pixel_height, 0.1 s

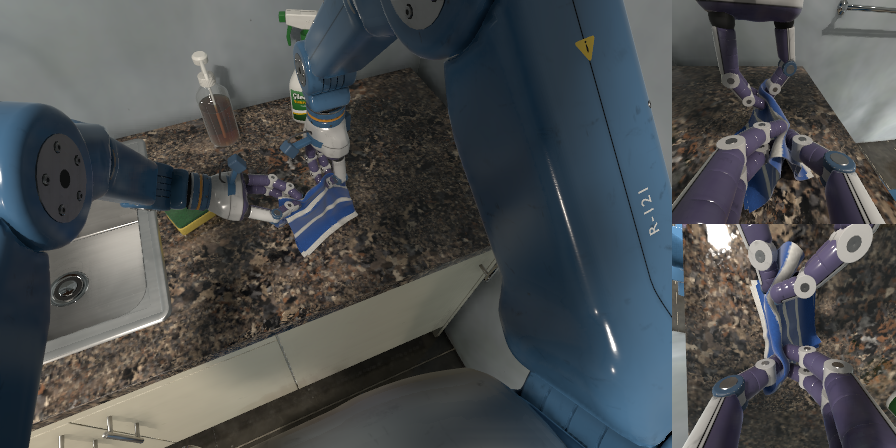R -12 514 457, 1 100 0, -62 0 79, 0, tips 0 -6 146, 12 6 147, -12 6 147. L -77 520 407, 88 43 21, 24 0 -97, 0, tips 0 6 146, 12 -5 147, -12 -6 148. Camera 631, 1 82 57, 100 -1 0

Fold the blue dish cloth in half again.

R328169152500511500500t500531480i500476486m500475486 L287190147501502498500t500470479i500523487m500525486
